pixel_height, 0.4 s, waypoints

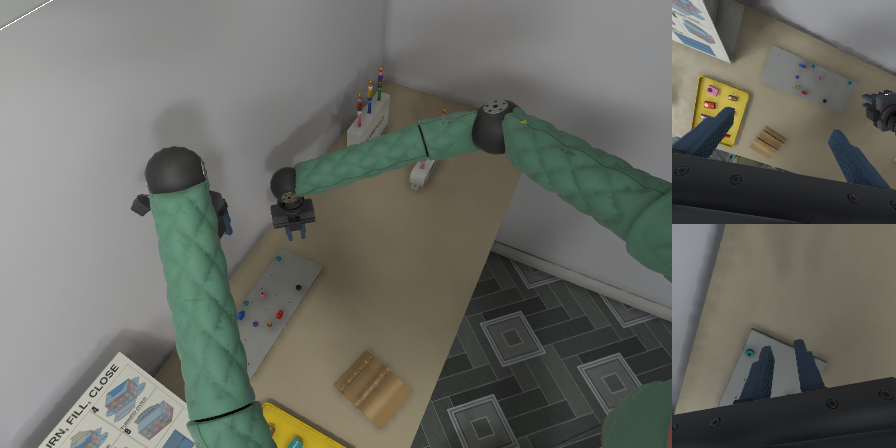R -135 1044 752, 1 100 0, 98 -1 20, 25. L -247 702 465, 0 100 0, 33 0 94, 110. Base. Camera 1123, -2 80 60, 100 2 0

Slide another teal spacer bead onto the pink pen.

R276250051501490501500 L210253421500500500500 B500500500
